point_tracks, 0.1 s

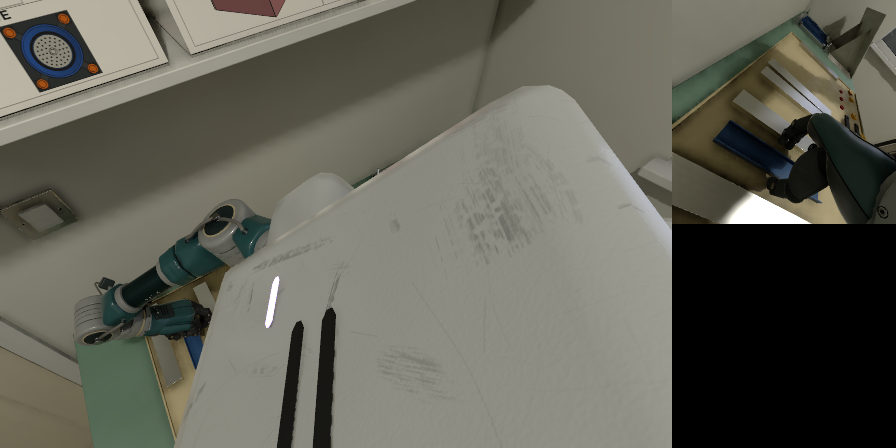R -348 248 841, 7 65 76, 84 -45 31, 49, tips 15 15 124, 23 79 126, 6 79 126, -10 40 66, -21 39 59. Base. Camera 1649, -7 -65 -76
0: (167.0, 303.0, 0.750)
1: (174.4, 335.2, 0.830)
2: (202.5, 319.5, 0.851)
3: (0.015, 0.015, 0.124)
4: (0.023, 0.079, 0.126)
5: (0.006, 0.079, 0.126)
6: (-0.010, 0.040, 0.066)
7: (-0.021, 0.039, 0.059)
base: (0.000, 0.000, 0.000)

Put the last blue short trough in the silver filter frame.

0: (166.5, 303.3, 0.750)
1: (174.3, 335.3, 0.830)
2: (201.7, 320.0, 0.851)
3: (0.015, 0.017, 0.124)
4: (0.023, 0.077, 0.126)
5: (0.007, 0.077, 0.126)
6: (-0.010, 0.040, 0.065)
7: (-0.021, 0.039, 0.060)
